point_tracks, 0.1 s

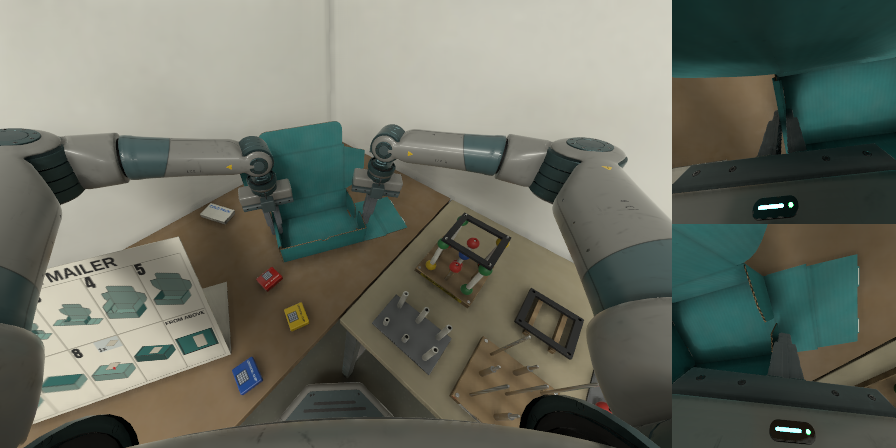R 91 -18 762, -13 67 74, 99 13 6, 0. L -181 15 741, 0 64 77, 96 -23 19, 9. Base. Head -2 50. Camera 625, 0 -64 -77
0: (373.5, 187.9, 0.674)
1: (361.0, 217.0, 0.762)
2: (367.2, 217.8, 0.763)
10: (267.3, 199.9, 0.649)
11: (280.5, 226.8, 0.744)
12: (271.0, 228.9, 0.739)
base: (0.000, 0.000, 0.000)
head: (-0.035, 0.872)

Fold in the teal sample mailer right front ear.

0: (363.3, 187.4, 0.672)
1: (353.0, 217.5, 0.758)
2: (359.3, 218.2, 0.759)
10: (267.4, 200.0, 0.650)
11: (280.3, 227.2, 0.744)
12: (271.5, 229.2, 0.739)
